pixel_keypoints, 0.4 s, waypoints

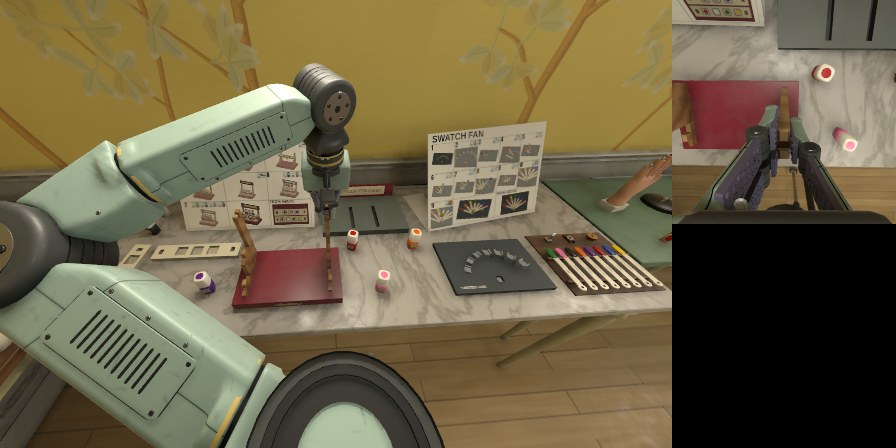R -21 -25 506, -2 60 80, 100 -4 5, 9. Base. Camera 548, 0 -70 -71

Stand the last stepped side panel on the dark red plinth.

R488419532485483521493482520 B500500500
